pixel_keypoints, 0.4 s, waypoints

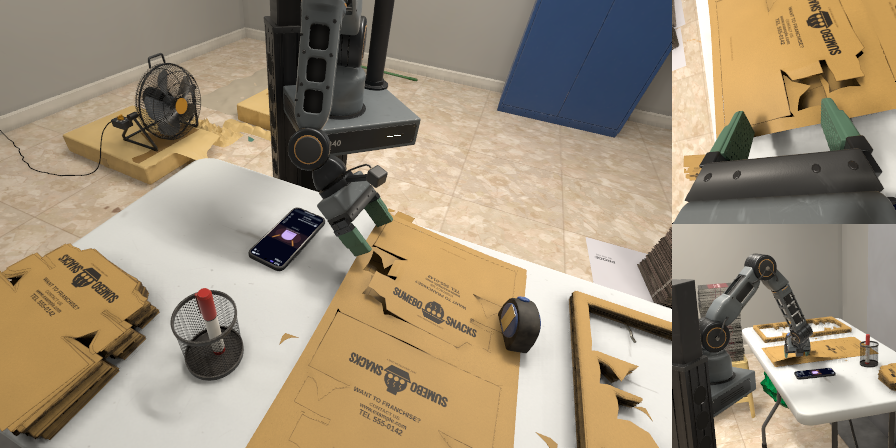R 65 16 679, 58 78 22, -50 56 -66, 83. Camera 514, 7 -75 -66

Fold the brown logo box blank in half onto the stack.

R520428479557497489531536508
